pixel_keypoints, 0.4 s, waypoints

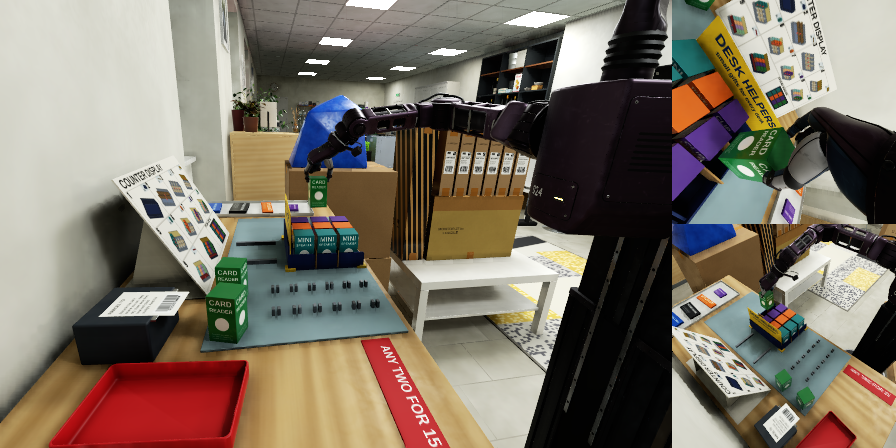R -56 -138 983, -10 75 66, -98 4 -20, 31, tips 13 9 105, 13 68 105, 5 38 53, -8 35 47, -18 35 43. Base. Camera 386, 4 -95 -30

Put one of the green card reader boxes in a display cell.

R483404534485453530473454533t501516498i501484497m500500500r500499501l500500501 B500500500
